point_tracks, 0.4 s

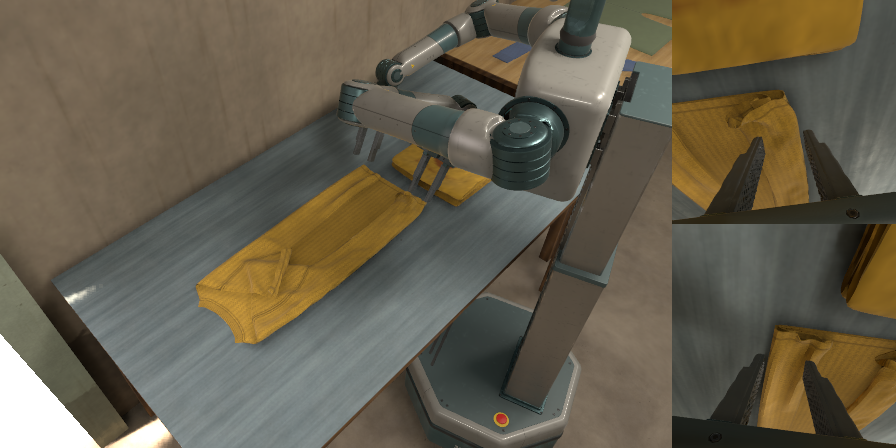R 89 -220 1731, -28 90 34, 74 43 -52, 48. L 246 -91 1601, -35 83 43, 71 54 -46, 48. Base. Camera 1185, -3 -68 -73
0: (375.1, 116.4, 1.690)
1: (355.2, 149.2, 1.748)
2: (371.6, 157.1, 1.714)
10: (437.4, 155.1, 1.550)
11: (428.7, 197.7, 1.585)
12: (410.5, 185.7, 1.617)
base: (0.000, 0.000, 0.000)

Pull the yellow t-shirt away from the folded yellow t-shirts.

0: (375.0, 125.9, 1.715)
1: (353.8, 157.8, 1.768)
2: (369.9, 165.8, 1.732)
10: (441.5, 162.6, 1.588)
11: (430.1, 204.0, 1.615)
12: (412.8, 191.7, 1.648)
